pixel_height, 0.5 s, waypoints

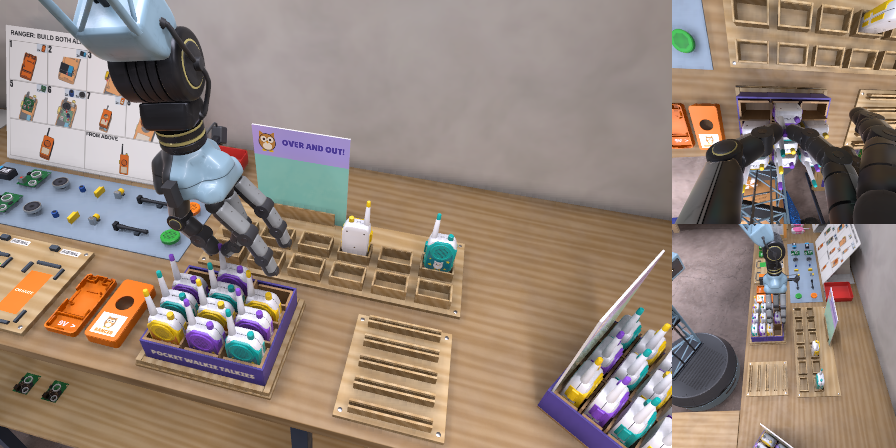R -164 504 504, 11 99 -4, 96 -12 -24, 1, tips 0 -13 175, 30 94 176, 0 11 178, -30 95 176. Camera 650, 2 67 74, 100 -3 0

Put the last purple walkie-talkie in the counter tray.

R218245143501499501505t500496500i500502499m500504500r500502499
